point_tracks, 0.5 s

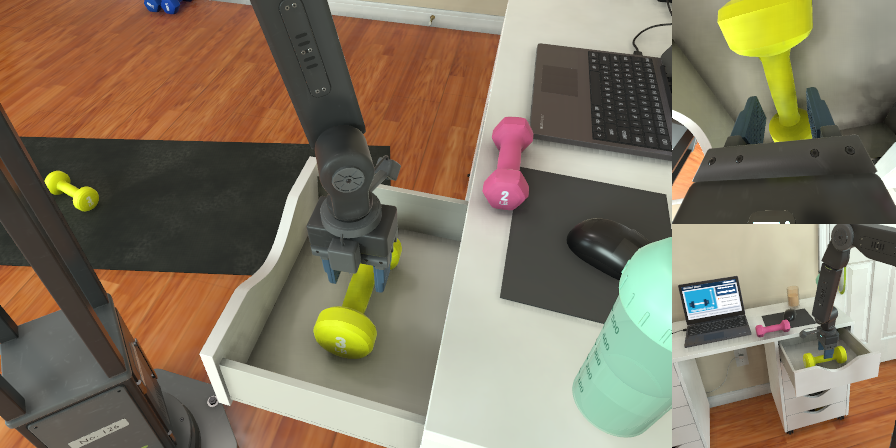R 30 61 666, 12 68 72, 95 15 -29, 52. Camera 596, -2 -70 -72
0: (349.1, 204.6, 0.579)
1: (331.8, 265.3, 0.676)
2: (384.9, 274.9, 0.655)

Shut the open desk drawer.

0: (260.7, 166.8, 0.579)
1: (256.0, 232.3, 0.677)
2: (306.7, 241.0, 0.656)
